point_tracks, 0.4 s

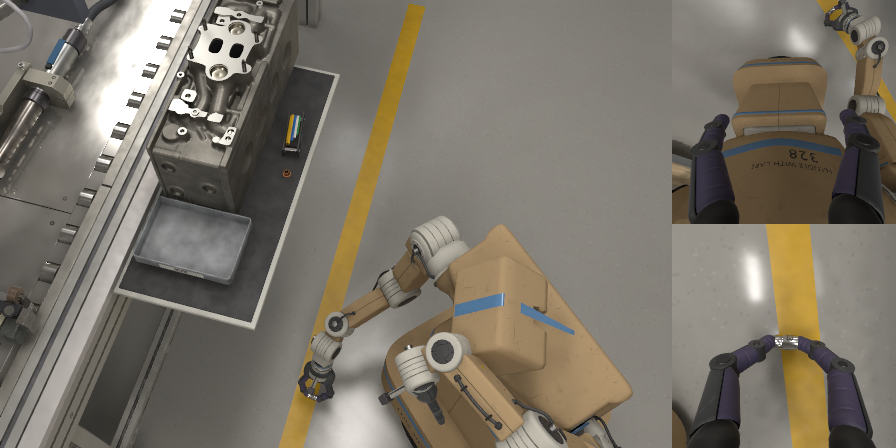R -66 507 2048, -17 73 66, -92 -36 17, 20, tips 0 -18 146, 0 19 147. L 179 348 1462, 14 37 92, -50 -77 39, 126, tips 0 75 146, 0 -74 147. Camera 2117, 2 -47 -88
0: (319.0, 370.5, 1.969)
1: (319.0, 397.5, 2.045)
2: (306.6, 391.9, 2.051)
3: (0.000, -0.018, 0.146)
4: (0.000, 0.019, 0.147)
10: (418.2, 378.7, 1.352)
11: (401.3, 359.0, 1.491)
12: (439.6, 418.8, 1.434)
13: (0.000, 0.075, 0.146)
14: (0.000, -0.074, 0.147)

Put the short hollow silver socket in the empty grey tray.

0: (329.1, 366.6, 1.906)
1: (319.9, 392.1, 1.983)
2: (314.2, 387.0, 1.989)
3: (0.000, -0.003, 0.141)
4: (0.000, -0.001, 0.139)
10: (418.2, 378.7, 1.352)
11: (401.2, 359.0, 1.491)
12: (439.5, 418.8, 1.434)
